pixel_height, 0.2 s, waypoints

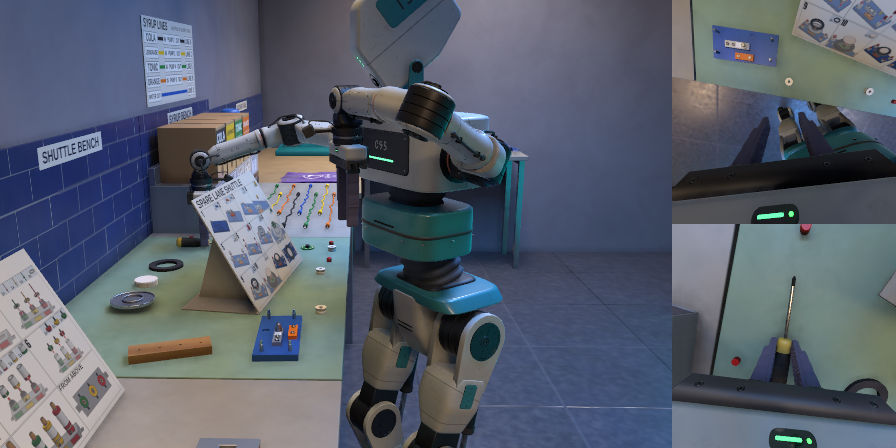R -418 546 1967, 0 100 0, 15 0 -99, 26. L 24 336 1398, 1 100 0, -29 0 96, 54. Base. Camera 565, 0 24 97, 100 1 0

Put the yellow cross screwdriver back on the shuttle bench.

R204241015500500500519 L346217229500500500500 B500500500
